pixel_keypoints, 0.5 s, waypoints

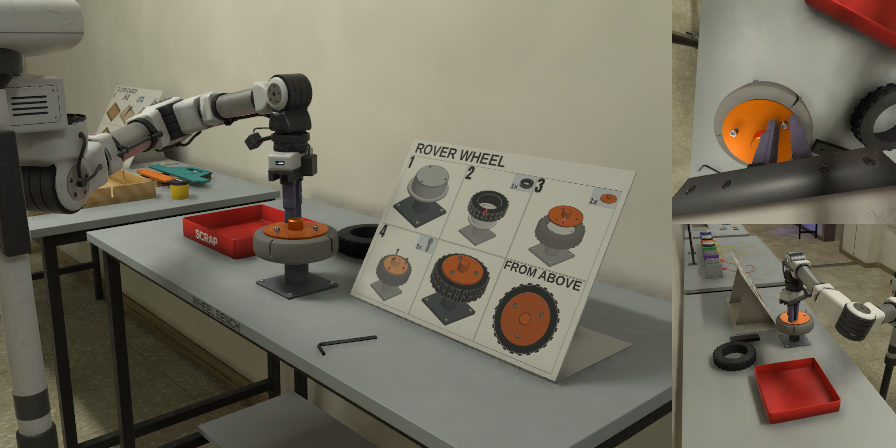R -79 -17 1306, 1 97 25, 30 -24 92, 16. Base. Camera 438, 0 -97 -25

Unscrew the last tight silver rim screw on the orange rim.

R454389500454488505459483495 B500500500
